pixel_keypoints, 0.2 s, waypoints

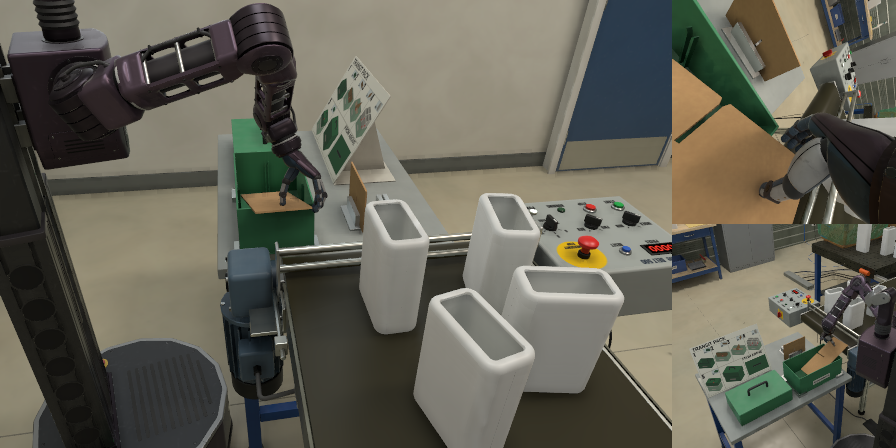R -81 -44 1107, -21 97 13, 95 17 27, 58, tips 14 5 104, 18 75 105, 3 74 105, -11 75 102, -23 76 91. Base. Camera 621, 3 -84 -54

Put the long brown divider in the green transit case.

R482395508445462500480481504t500500500i500500500m500501500r500500500 B500500500
